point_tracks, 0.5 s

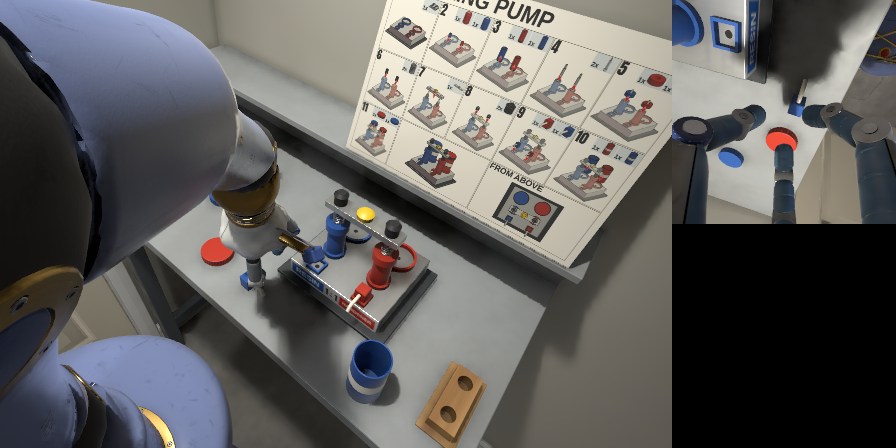R -115 50 599, -9 46 88, -86 42 -30, 36, tips 0 -26 147, 23 13 147, -22 13 147. Base. Camera 589, 8 -68 -73
0: (252.1, 218.3, 0.493)
1: (276.5, 247.3, 0.608)
2: (243.2, 263.5, 0.591)
3: (0.000, -0.026, 0.147)
4: (0.023, 0.013, 0.147)
5: (-0.022, 0.013, 0.147)
base: (0.000, 0.000, 0.000)

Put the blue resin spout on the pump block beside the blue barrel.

0: (244.5, 224.0, 0.522)
1: (260.9, 247.4, 0.639)
2: (233.8, 269.3, 0.614)
4: (0.022, 0.013, 0.147)
5: (-0.022, 0.013, 0.146)
